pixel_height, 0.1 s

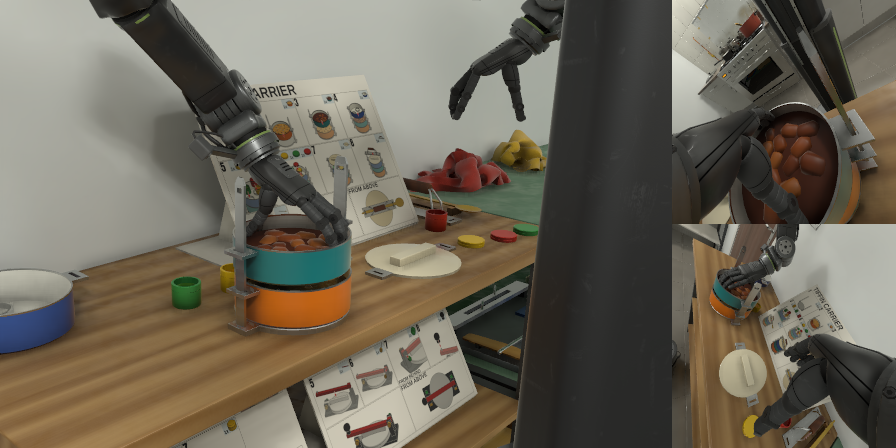R 242 172 1157, 0 100 0, -100 0 2, 81, tips 13 -10 103, 18 89 104, 3 89 105, -11 90 102, -24 88 86. L -55 319 929, -1 100 -2, -92 -1 38, 81, tips 4 23 94, 17 -110 90, 4 -111 91, -11 -111 87, -26 -105 69. Base. Camera 414, 1 29 96, 100 -3 0

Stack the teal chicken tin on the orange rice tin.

R488113242 L285251087500500500500t510527471i503488489m500500500r496481479l500500500 B500500500
